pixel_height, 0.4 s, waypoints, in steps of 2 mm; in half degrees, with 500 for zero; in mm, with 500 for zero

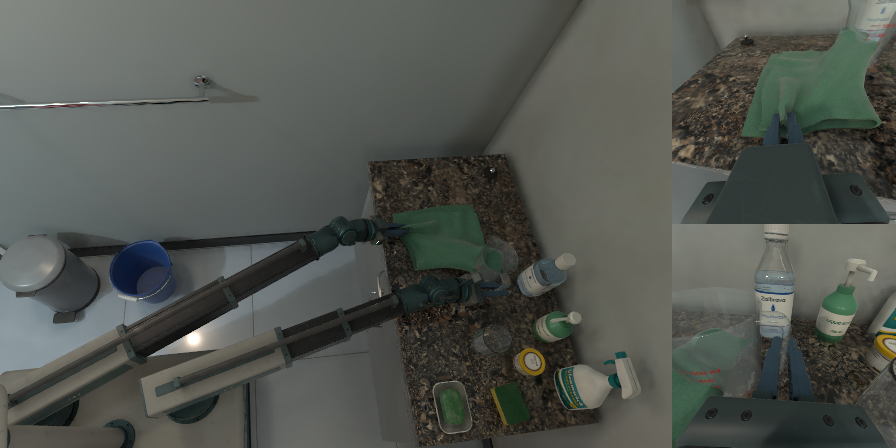R 566 1140 368, 95 29 12, 12 2 -99, 10. L 299 1181 571, 84 47 27, 31 -1 -95, 9. Camera 2075, 7 90 44, 100 -7 0

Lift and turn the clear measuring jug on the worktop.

R503289468498501500495 L400227447501499500495
